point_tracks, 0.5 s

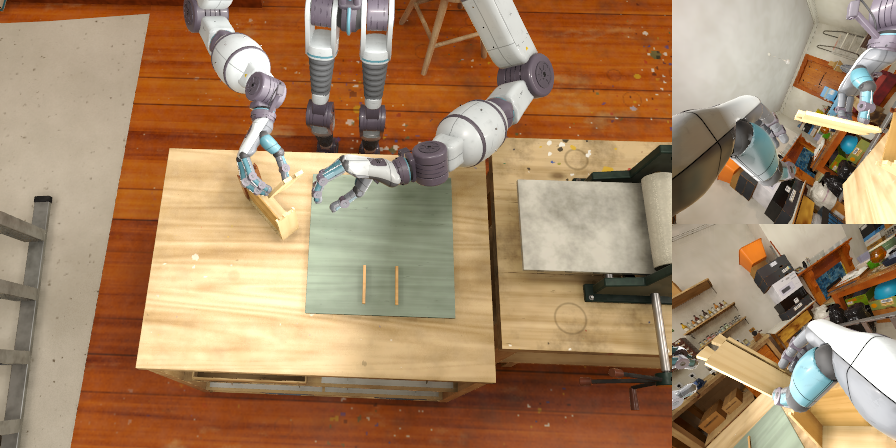R -157 -106 1530, 52 86 3, -81 50 -32, 38, tips 20 27 153, 30 83 154, 6 88 155. L -19 -59 1402, -69 66 29, 68 45 58, 37, tips 21 -29 153, 30 -86 155, 6 -87 154. Base. Camera 1636, -2 -35 -94
0: (248.6, 140.7, 1.526)
1: (282.8, 175.9, 1.539)
2: (263.5, 186.8, 1.520)
3: (0.020, 0.027, 0.153)
4: (0.030, 0.083, 0.154)
5: (0.006, 0.088, 0.155)
10: (363.1, 162.4, 1.367)
11: (335.0, 203.6, 1.419)
12: (318.2, 191.9, 1.386)
13: (0.021, -0.029, 0.153)
14: (0.030, -0.086, 0.155)
15: (0.006, -0.087, 0.154)
base: (0.000, 0.000, 0.000)

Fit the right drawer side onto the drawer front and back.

0: (232.6, 135.5, 1.554)
1: (261.1, 171.1, 1.535)
2: (245.6, 178.1, 1.525)
3: (0.023, 0.049, 0.148)
4: (0.029, 0.072, 0.151)
5: (0.006, 0.079, 0.152)
10: (353.9, 147.8, 1.429)
11: (323.5, 189.4, 1.449)
12: (308.1, 172.3, 1.429)
13: (0.022, -0.030, 0.153)
14: (0.029, -0.086, 0.155)
